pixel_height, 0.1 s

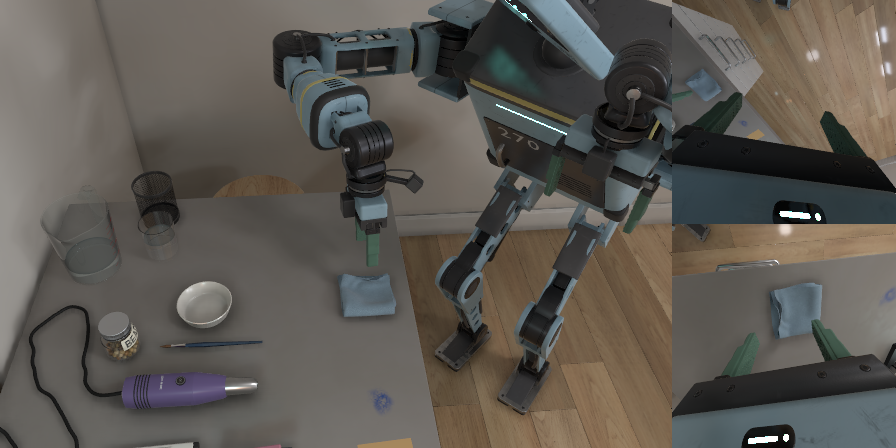R 55 824 795, 3 98 -20, 19 -20 -96, 74. L 364 599 661, 0 100 0, 75 0 -66, 110. Camera 917, 0 69 72, 100 0 0

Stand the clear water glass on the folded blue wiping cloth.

R366245095503500501523 L589203319
